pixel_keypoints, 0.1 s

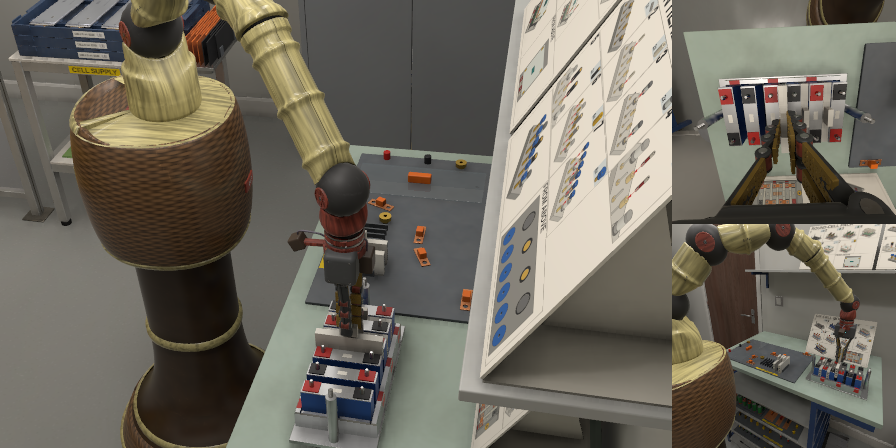R 21 170 1428, 4 80 60, 22 -59 78, 9. Base. Camera 1136, -4 -80 -59

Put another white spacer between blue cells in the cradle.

R509579509510664511512653506
